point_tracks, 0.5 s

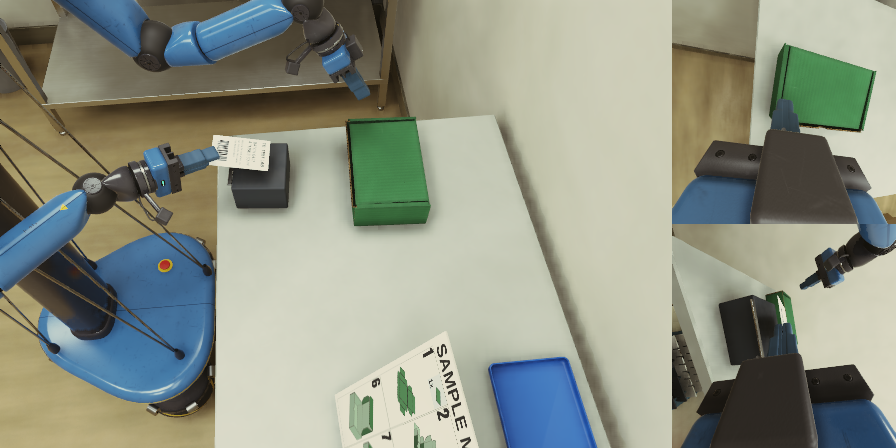R -245 -135 1039, 85 -36 40, 18 -51 -84, 0. L 53 -276 1098, 50 56 66, 4 75 -66, 0. Base. Camera 1827, 0 -52 -86
0: (150.4, 174.2, 0.992)
1: (210.6, 157.8, 1.048)
2: (210.4, 151.5, 1.031)
10: (331.3, 45.5, 1.019)
11: (360.9, 93.3, 1.092)
12: (360.3, 87.6, 1.105)
base: (0.000, 0.000, 0.000)

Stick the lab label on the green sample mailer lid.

0: (162.7, 170.7, 0.973)
1: (222.6, 154.5, 1.032)
2: (223.0, 148.1, 1.016)
10: (335.5, 49.7, 1.013)
11: (365.3, 99.1, 1.082)
12: (364.8, 90.1, 1.102)
